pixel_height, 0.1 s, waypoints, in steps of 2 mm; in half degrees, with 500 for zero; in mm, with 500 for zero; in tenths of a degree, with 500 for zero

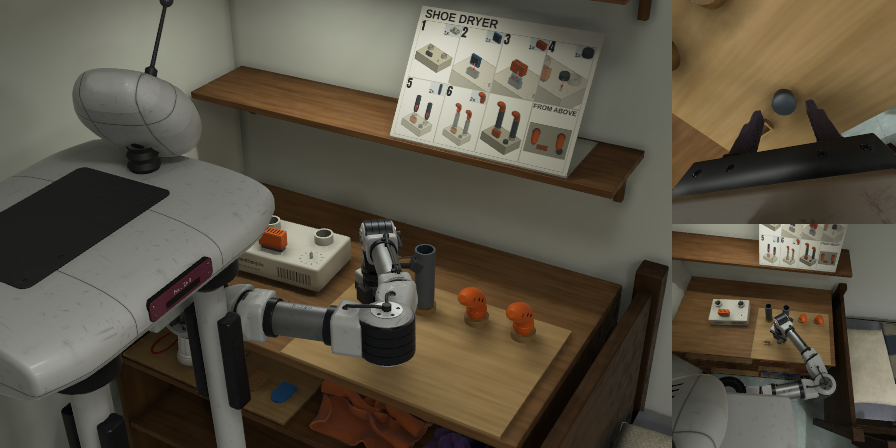R 50 1185 1588, 0 100 0, 52 0 -85, 59. Base. Camera 2064, -2 51 86, 100 3 0

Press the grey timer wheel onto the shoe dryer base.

R378327437500499500500 B500500500
